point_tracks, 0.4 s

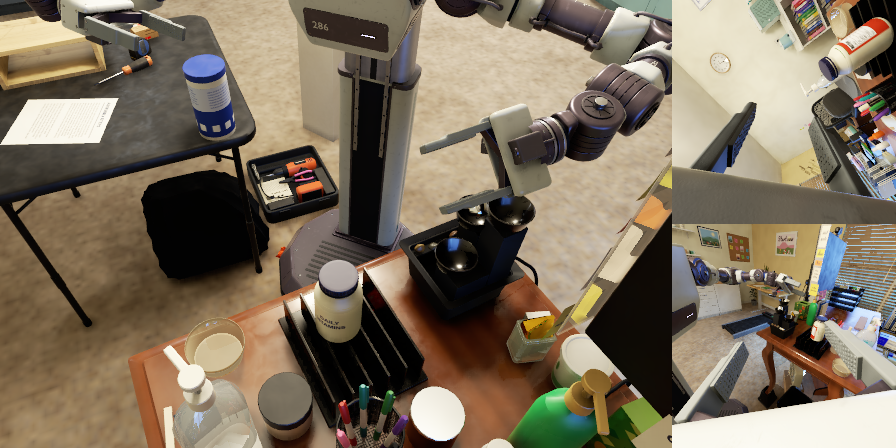R -290 -302 819, 89 40 -20, -37 43 -82, 104. L 128 -57 645, -93 33 -18, 33 94 4, 70. Camera 1651, 0 -66 -75
0: (94.6, 11.6, 0.842)
1: (178.6, 30.9, 0.870)
2: (127.2, 40.6, 0.768)
10: (518.1, 149.4, 0.666)
11: (447.4, 211.4, 0.647)
12: (424.9, 144.3, 0.643)

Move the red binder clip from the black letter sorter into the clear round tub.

0: (94.7, 11.5, 0.842)
1: (178.7, 30.9, 0.870)
2: (127.2, 40.5, 0.768)
10: (490.0, 145.3, 0.662)
11: (421.5, 214.3, 0.659)
12: (399.7, 157.5, 0.631)
